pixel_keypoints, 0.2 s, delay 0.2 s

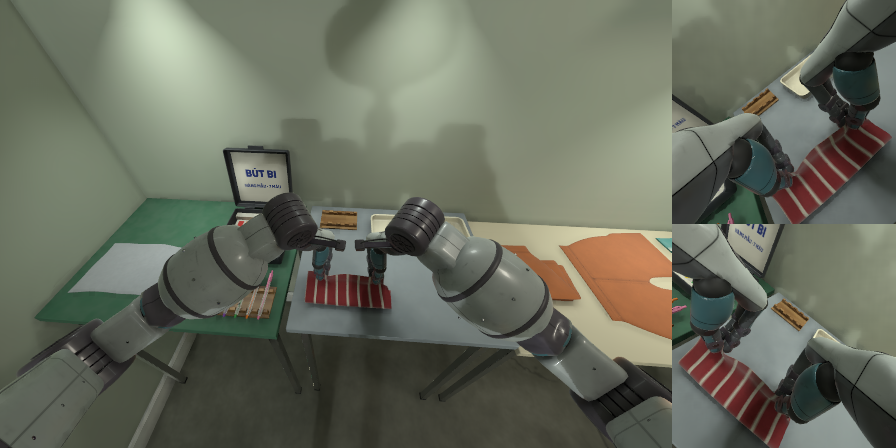R 106 136 667, -2 86 52, -10 -51 85, 0, tips 21 48 153, 29 63 155, 6 59 154. L -40 129 676, -1 85 52, -25 51 -83, 0, tips 21 -50 154, 31 -64 155, 6 -61 155. Base. Camera 643, 0 -70 -71

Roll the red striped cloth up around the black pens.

R543518508539577505537570505t502520493i499484494m500496498 L484513509483572504486565504t502479492i498517493m500507496 B500500500
